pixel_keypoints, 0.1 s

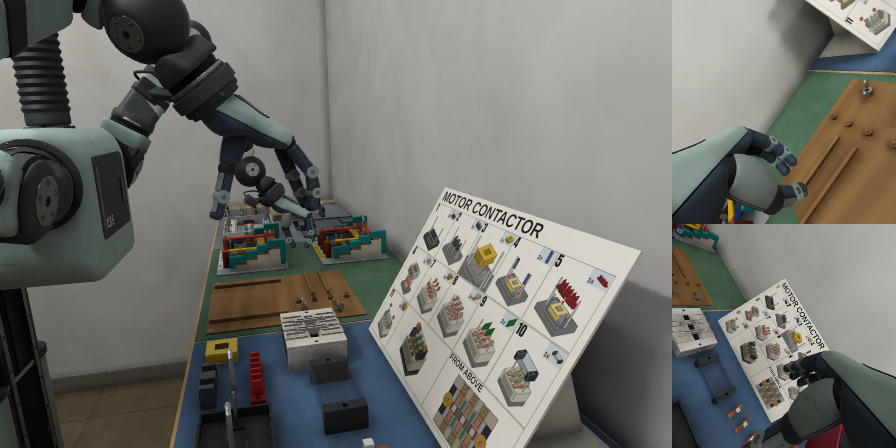R -78 -21 488, 3 97 23, 89 -13 44, 81, tips 13 -10 103, 18 89 104, 3 90 105, -11 90 102. L -84 44 1065, 7 97 24, -99 9 -7, 18, tips 12 -24 104, 20 -55 105, 5 -54 105, -8 -34 55. Base. Camera 394, -4 -97 -23

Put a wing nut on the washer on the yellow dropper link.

R419298497381480497470464498 L470457452467537450480535455t500500500i500500500m500500500r500500500 B500500500
